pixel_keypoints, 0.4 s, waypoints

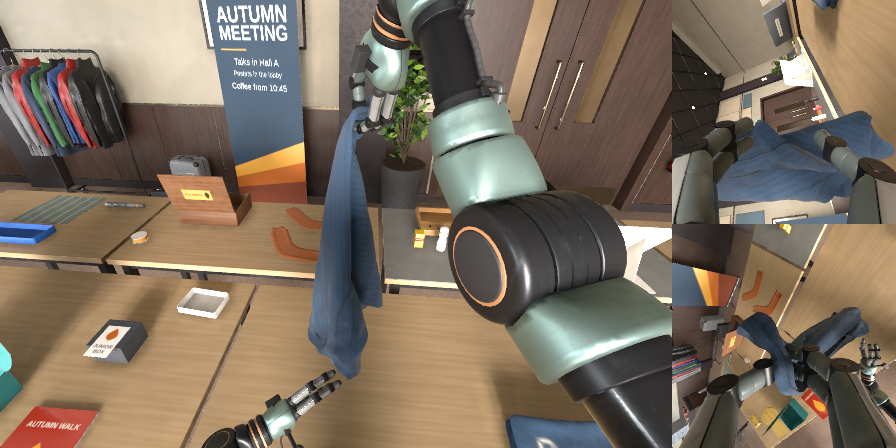R 43 -177 529, -19 43 88, 39 86 -33, 0, tips 0 -6 143, 12 8 144, -12 9 145. L -16 354 691, 83 -36 43, -15 60 78, 66, tips 0 42 146, 12 -41 146, -12 -41 147. Base. Head 6 32. Camera 1700, 0 -85 -53

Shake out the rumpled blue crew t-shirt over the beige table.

R548245498522335499527348499t500519489i500485493m500485492 L449774517492724524504726505t500500500i500500500m500499500 B500500500
